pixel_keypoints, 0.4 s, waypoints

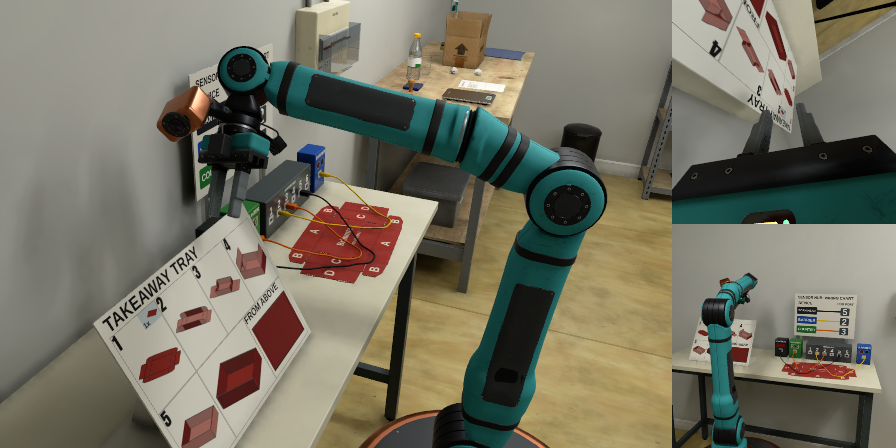R -180 -23 987, -14 98 -14, 84 4 -55, 34. Base. Camera 767, 5 -89 -45

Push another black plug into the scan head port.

R456349479419446500442460498 B500500500
